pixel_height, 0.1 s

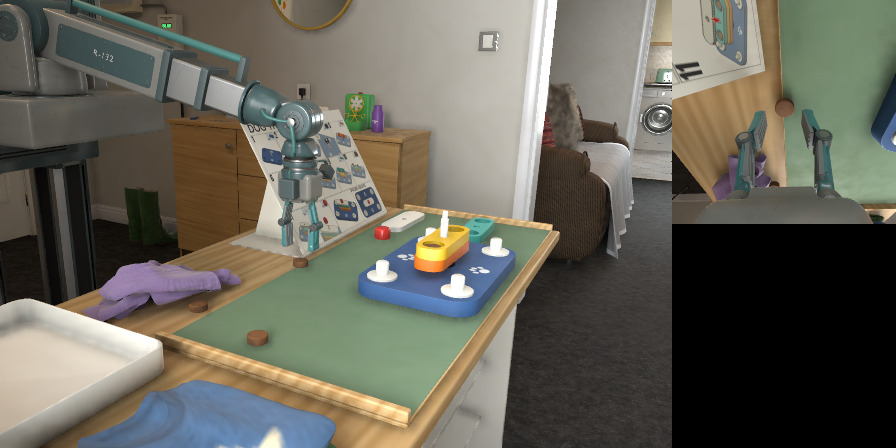R -63 333 1066, 0 100 0, 87 0 -49, 46. Camera 389, 0 27 96, 100 -1 0

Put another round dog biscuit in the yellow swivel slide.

R300249039
